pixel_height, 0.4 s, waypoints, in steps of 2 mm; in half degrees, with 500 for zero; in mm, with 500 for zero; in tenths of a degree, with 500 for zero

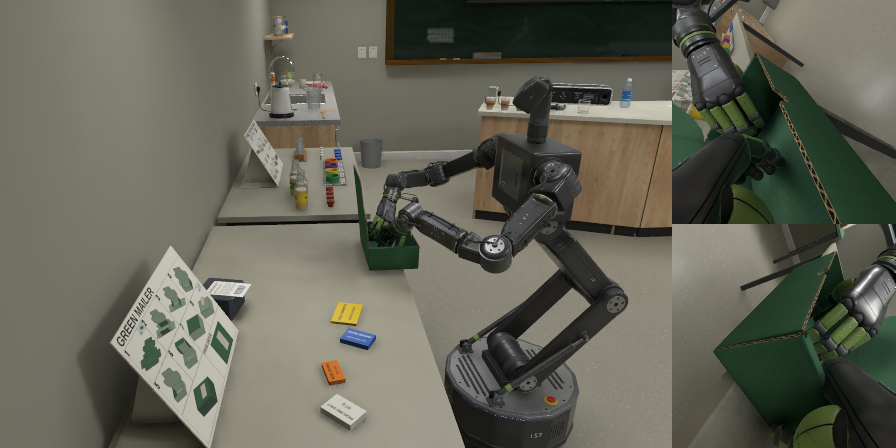R 149 789 1813, -50 86 -4, 8 0 -100, 4, tips 15 44 122, 21 63 124, 4 63 124, -13 63 122, -27 63 109. L 179 787 1650, -31 95 1, 8 3 -100, 88, tips 15 5 124, 21 -98 125, 4 -98 125, -13 -99 122, -27 -97 106. Base. Camera 1610, 0 38 93, 100 1 0

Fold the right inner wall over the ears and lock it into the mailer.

R377234411499500502496t505530482i500485494m500494498r500496499l500499500 L383252413500500500499t500499500i500501501m500500500r500500500l500499499 B500500500
